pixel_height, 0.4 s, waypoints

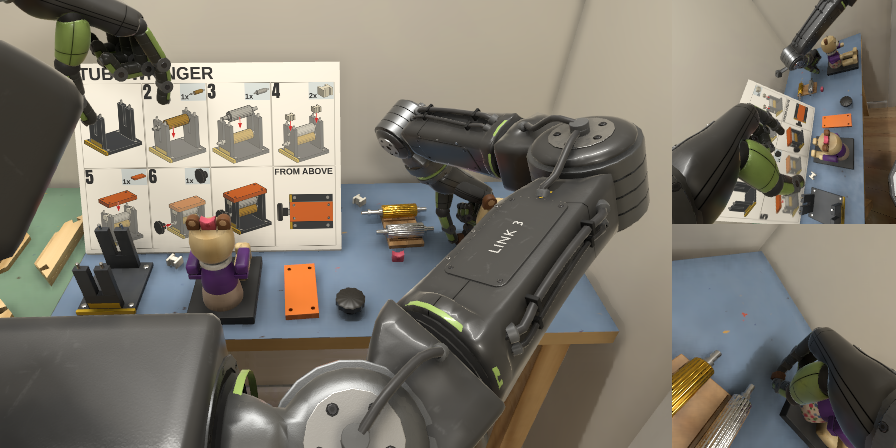R 206 519 625, 6 98 -20, 97 -1 26, 0, tips 15 36 124, 16 57 126, 6 44 64, -10 41 57, -22 41 52. L -224 226 492, 0 100 0, -80 0 -60, 43, tips 15 -7 124, 15 -86 125, 6 -43 74, -10 -41 65, -21 -39 60. Camera 546, 0 62 78, 100 0 0

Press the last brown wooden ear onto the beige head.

R464208078500500500500t502515495i503485495m500501499r499502498l500501499 L125101321500500500501t500501500i500499500m500500500r500500500l500500500
